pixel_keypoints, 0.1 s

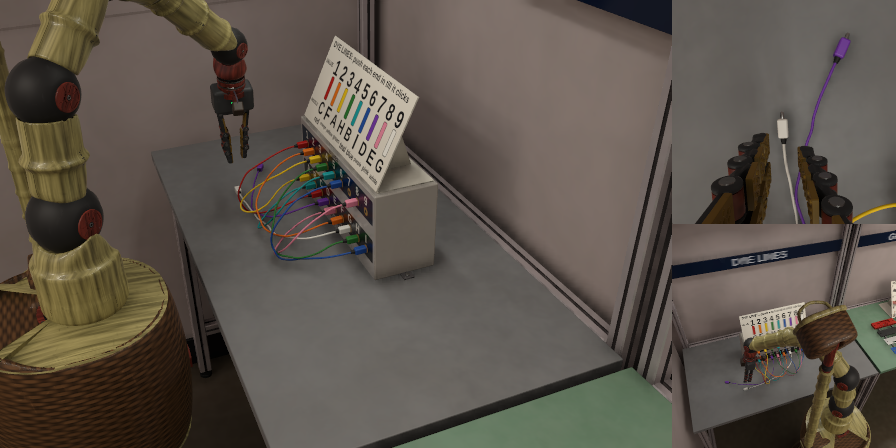R -244 -179 1759, -3 76 65, 95 -18 26, 24. Base. Camera 1737, -3 -85 -52

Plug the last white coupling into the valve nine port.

R398353514392416513408411514 B500500500
